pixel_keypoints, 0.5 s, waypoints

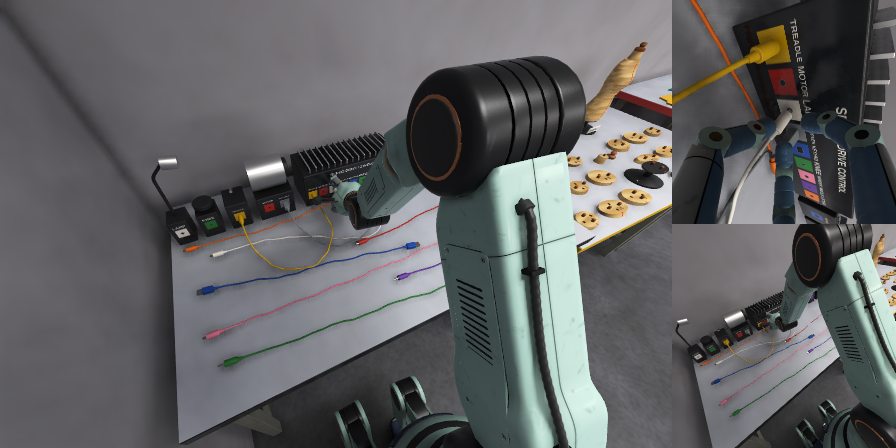R 11 -95 799, -23 -27 93, 50 -86 -12, 25, tips 0 -17 147, 23 13 147, -15 9 146. Base. Camera 593, 0 -67 -75

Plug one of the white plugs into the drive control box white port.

R513467506498467506506445505t500500500i500500500m500500500
